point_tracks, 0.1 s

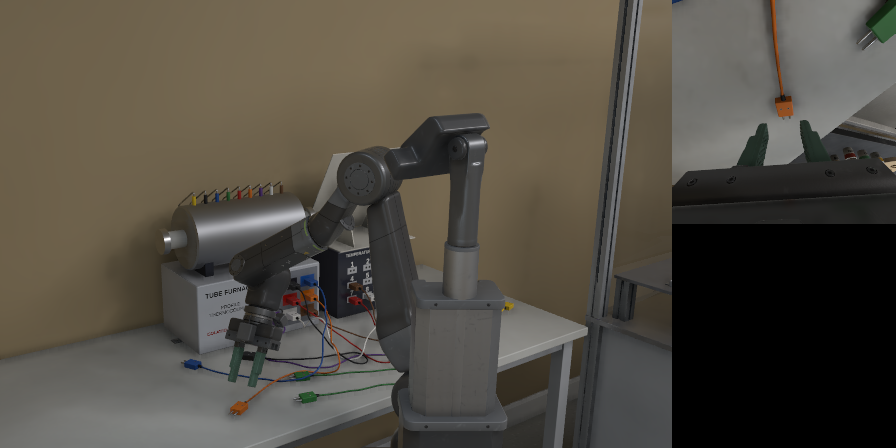R -197 328 1559, -23 95 -21, 90 12 -43, 39. Base. Camera 781, 1 -97 -25
0: (256.1, 322.4, 1.584)
1: (230.2, 374.9, 1.572)
2: (253.7, 380.8, 1.546)
base: (0.000, 0.000, 0.000)

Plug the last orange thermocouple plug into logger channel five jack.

0: (256.2, 323.3, 1.585)
1: (230.2, 375.8, 1.572)
2: (253.7, 381.7, 1.547)
